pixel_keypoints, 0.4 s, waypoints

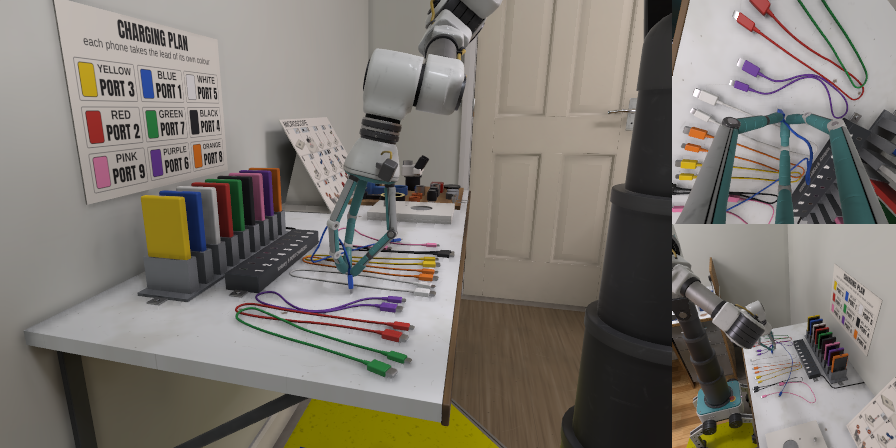R 22 68 701, -20 95 23, -92 -27 29, 3, tips 0 -8 201, 5 7 200, -5 5 200. Base. Camera 286, -2 -97 -25

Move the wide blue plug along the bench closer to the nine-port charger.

R524442491514553498503547499t500500498i500496500m500498499 B500499500
